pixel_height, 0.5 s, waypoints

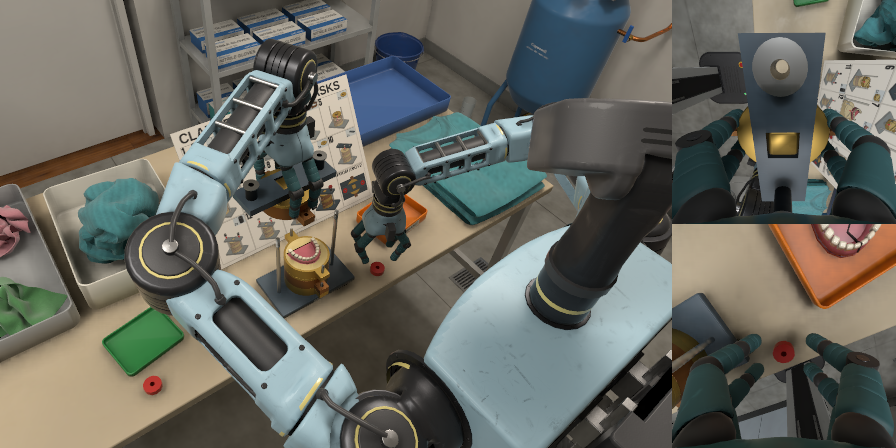R 146 847 700, 0 100 0, 98 0 18, 45, tips 19 -31 131, 19 31 131, -19 31 131, -19 -31 131. L -43 598 618, 0 100 -1, -61 0 79, 78, tips 20 46 131, 19 -48 131, -19 -48 132, -19 46 132. Base. Camera 900, 5 74 67, 100 -7 0

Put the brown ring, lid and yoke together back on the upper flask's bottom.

R377249054500501500501t500500500i500499499m500500500r500500500 L308210216501504500486t499472496i500544492m500543492r500459492 B500500500
